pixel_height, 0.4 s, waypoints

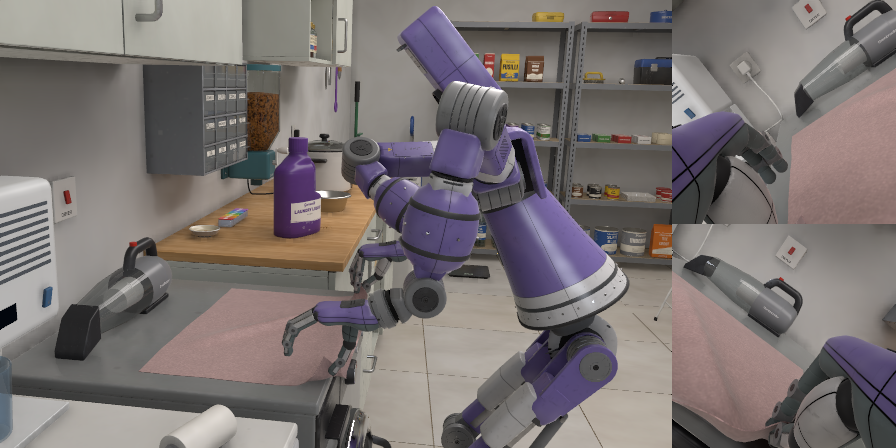R 62 464 1490, -42 91 2, -90 -42 5, 0, tips 14 41 124, 21 48 125, 3 47 125, -13 47 122. L -30 457 1074, -45 89 4, 89 45 -8, 68, tips 15 -6 125, 21 -91 126, 4 -87 125, -12 -88 121. Camera 502, 0 21 98, 100 -2 0

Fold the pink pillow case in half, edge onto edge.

Rt507540475i496475486m503487492r500500500 L314354047500500500488t500494500i500504500m500508500r500508500
